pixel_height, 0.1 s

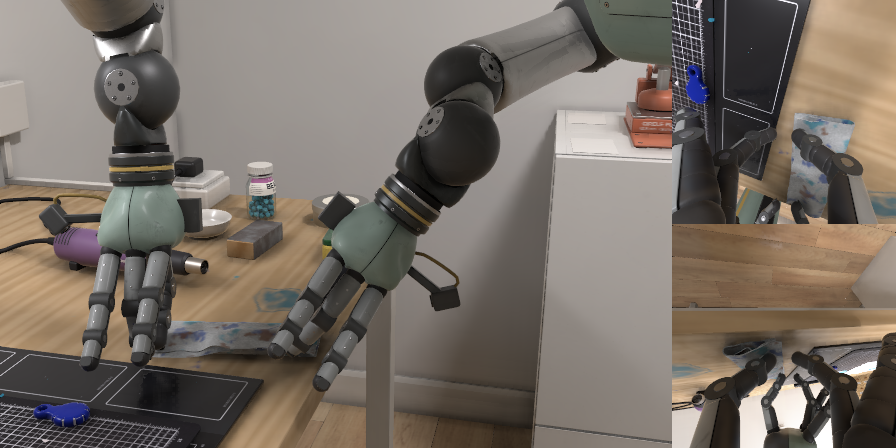R -36 340 710, -62 78 -9, -1 -13 -99, 16, tips 0 -18 145, 23 103 129, 0 16 146, -23 101 131. L -178 339 707, 2 98 -20, 8 20 98, 16, tips 0 18 145, 23 -96 135, 0 -16 146, -23 -102 129. Camera 366, 0 31 95, 100 1 0

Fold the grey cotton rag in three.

R299329031501501499501t500499500i500500500m500501500r500501499 L150332031501499500501t500499499i500496496m500499500r500499500
